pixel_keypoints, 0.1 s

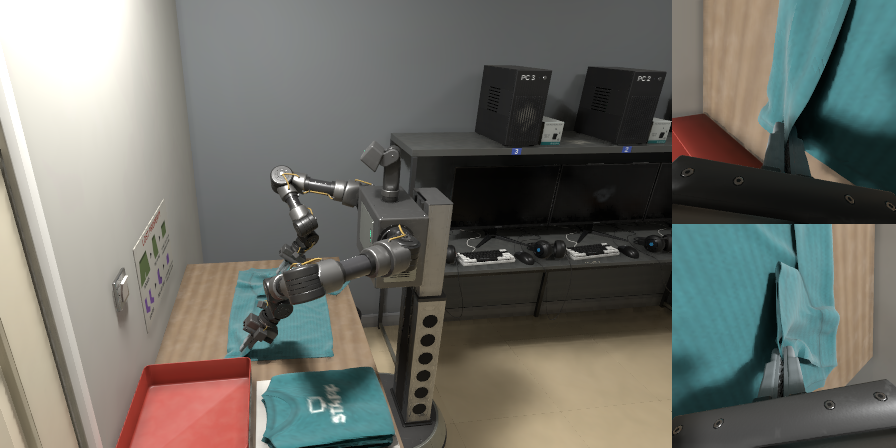R -245 210 1938, -61 76 22, -78 -52 -35, 3. L -312 423 1514, -61 76 22, 77 52 35, 3. Base. Camera 1025, 2 -92 -39

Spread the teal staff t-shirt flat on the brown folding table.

R463546505448577504446575506 L430649502411688501408685503 B500500500
